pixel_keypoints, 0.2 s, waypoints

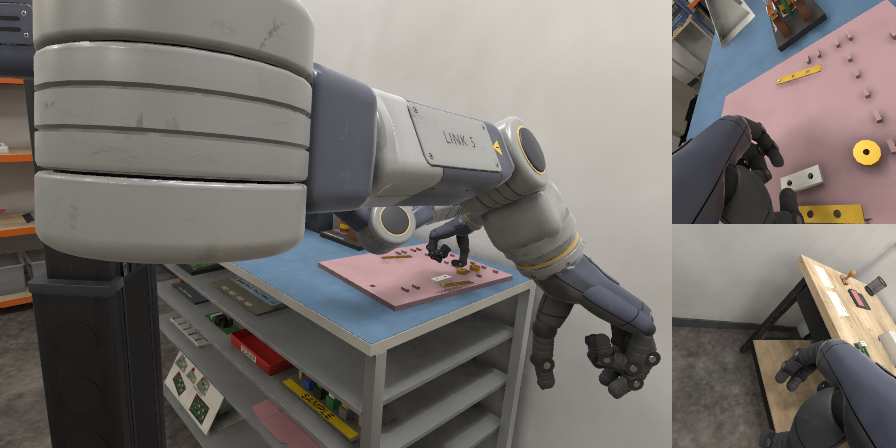R 243 152 463, -3 97 25, 100 4 -2, 49, tips 15 14 125, 24 79 126, 6 78 125, -10 40 66, -21 40 60. L 269 103 1141, -4 97 25, 77 19 -61, 13, tips 17 -27 106, 18 -67 108, 7 -43 74, -10 -40 66, -21 -39 59. Base. Camera 428, 4 -97 -25

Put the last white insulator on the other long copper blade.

R762556500705724500778728500t500500500m500499500r500500500l499500499 L613496507614568508602563506t500500500m500500500r500500499l500500500 B500500500
